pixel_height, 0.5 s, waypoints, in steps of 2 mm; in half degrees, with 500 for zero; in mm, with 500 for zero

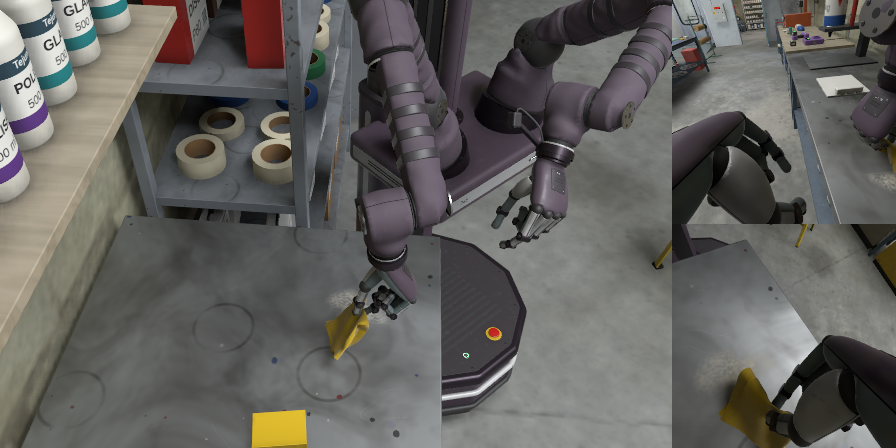R 48 990 774, -50 86 -12, 83 52 19, 0, tips 15 31 141, 15 46 142, 7 37 68, -9 35 59, -22 35 54. L 292 888 867, -50 87 -6, -13 0 99, 17, tips 15 -18 139, 15 -66 141, 7 -35 80, -9 -32 70, -22 -32 63. Camera 1968, 0 71 71, 100 0 0

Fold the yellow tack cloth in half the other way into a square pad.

R395317468501500497500t501512497i501490496m500500500r500500500l500499501 L501231540500500500499t500500500i500500500m500500500r500500500l500500500
